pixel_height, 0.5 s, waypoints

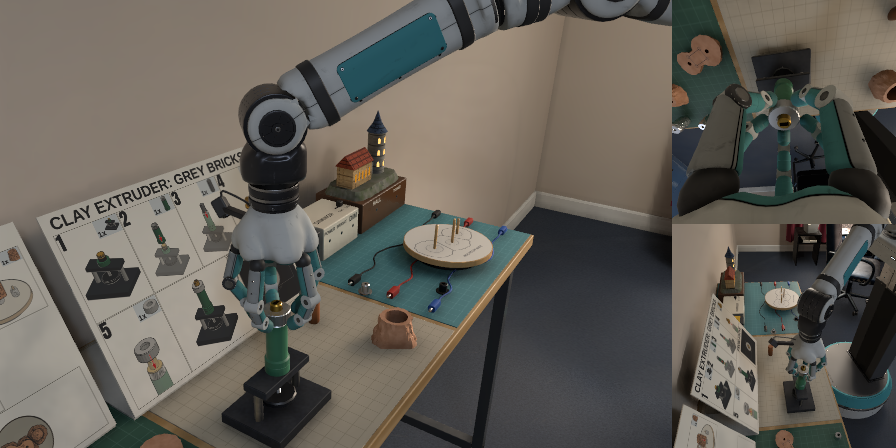R -67 417 653, 0 100 1, 100 0 -6, 41, tips 0 -27 147, 26 -9 147, 18 24 147, -18 24 146, -27 -9 147. Camera 584, 1 41 91, 100 -2 0

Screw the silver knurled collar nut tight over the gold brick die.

R275309167500500500477t500509497i485505495m490487495r510487496l515504495
